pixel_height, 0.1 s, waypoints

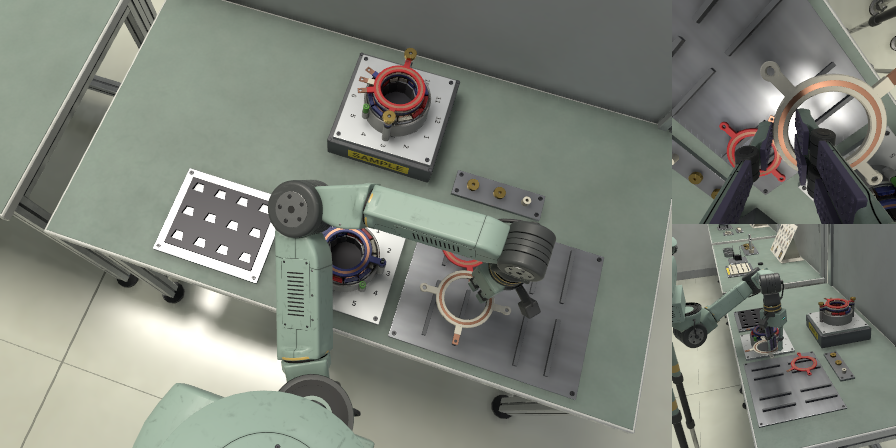R 275 1041 223, 1 100 1, -87 2 -49, 21. Base. Camera 1193, 0 95 31, 100 0 0

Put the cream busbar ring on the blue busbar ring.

R420255149499496501489 B500500500
